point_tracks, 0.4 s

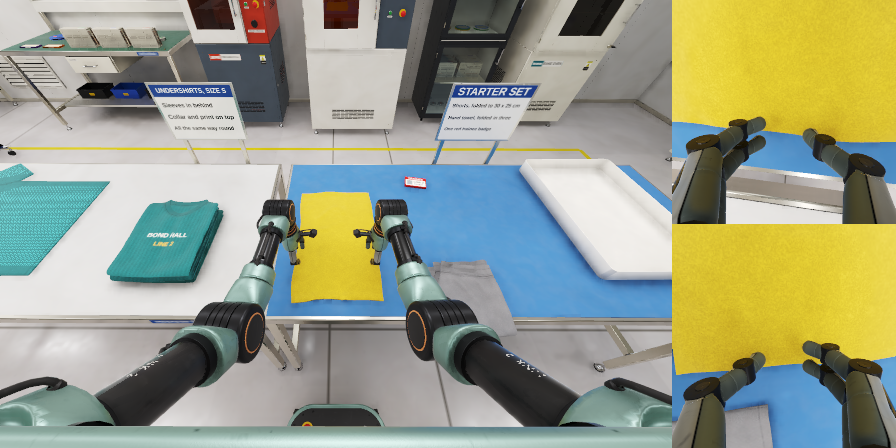R 124 100 863, -9 56 82, -1 -83 56, 40, tips 0 -29 146, 12 28 147, -12 28 146. L -129 100 862, 9 56 83, 1 83 -56, 40, tips 0 29 145, 12 -28 146, -12 -28 146. Base. Head 0 50. Camera 781, 0 -64 -77
0: (379.5, 233.8, 0.765)
1: (371.9, 260.2, 0.846)
2: (370.4, 244.6, 0.880)
3: (0.000, -0.029, 0.146)
4: (0.012, 0.028, 0.147)
5: (-0.012, 0.028, 0.146)
10: (288.8, 233.9, 0.763)
11: (296.6, 260.2, 0.845)
12: (298.0, 244.5, 0.879)
13: (0.000, 0.029, 0.145)
14: (0.012, -0.028, 0.146)
15: (-0.012, -0.028, 0.146)
base: (0.000, 0.000, 0.000)
head: (0.001, 0.874)

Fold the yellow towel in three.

0: (378.9, 234.2, 0.776)
1: (371.9, 261.0, 0.856)
2: (370.2, 245.5, 0.891)
3: (0.000, -0.030, 0.146)
5: (-0.012, 0.028, 0.147)
10: (291.1, 235.1, 0.773)
11: (298.1, 261.8, 0.853)
12: (299.3, 246.2, 0.888)
13: (0.000, 0.029, 0.146)
14: (0.012, -0.029, 0.146)
